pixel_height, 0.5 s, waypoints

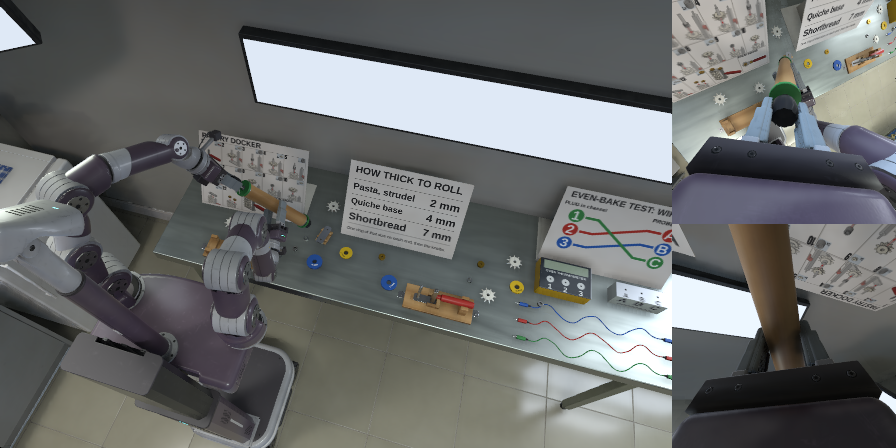R -225 1227 793, 12 -22 97, -86 47 21, 44. L -326 1056 765, 48 87 13, 62 -24 -75, 34. Base. Camera 1474, -2 86 51, 100 2 0

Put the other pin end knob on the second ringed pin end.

R275204247501500501490 L234182414501500501466 B500500500
